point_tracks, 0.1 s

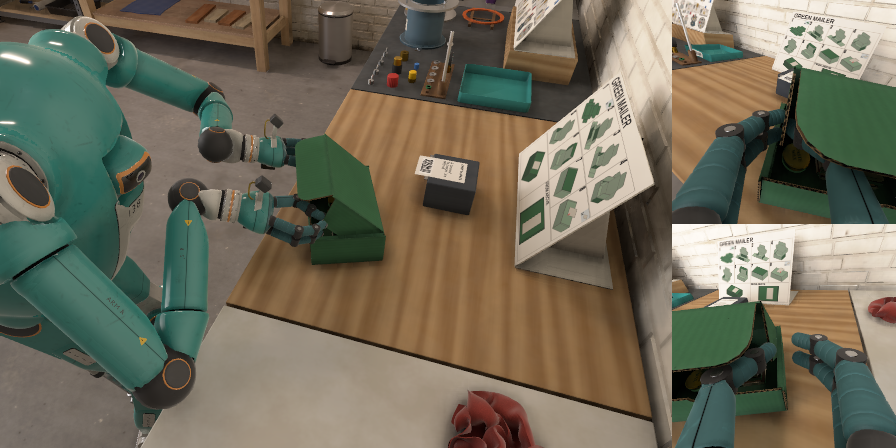R -36 -4 883, 95 17 25, 5 73 -69, 17, tips 0 -17 145, 12 16 146, -12 17 146. L -32 -150 1057, 95 7 32, 22 60 -77, 0, tips 0 8 144, 12 -5 146, -12 -7 146. Base. Camera 742, 1 -72 -70
0: (252.8, 209.3, 0.852)
1: (315.9, 213.9, 0.895)
2: (316.3, 227.9, 0.870)
3: (0.000, -0.017, 0.145)
4: (0.012, 0.016, 0.146)
5: (-0.012, 0.017, 0.146)
10: (268.3, 150.3, 1.019)
11: (321.7, 158.6, 1.049)
12: (320.0, 154.3, 1.065)
13: (0.000, 0.008, 0.144)
14: (0.012, -0.005, 0.146)
15: (-0.012, -0.007, 0.146)
base: (0.000, 0.000, 0.000)

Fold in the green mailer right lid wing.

0: (257.5, 217.0, 0.809)
1: (321.7, 225.1, 0.859)
2: (322.9, 239.5, 0.832)
4: (0.012, 0.017, 0.146)
5: (-0.012, 0.017, 0.147)
10: (268.6, 150.4, 1.019)
11: (322.0, 158.7, 1.050)
12: (320.3, 154.4, 1.065)
13: (0.000, -0.017, 0.130)
14: (0.012, 0.016, 0.133)
15: (-0.012, 0.014, 0.135)
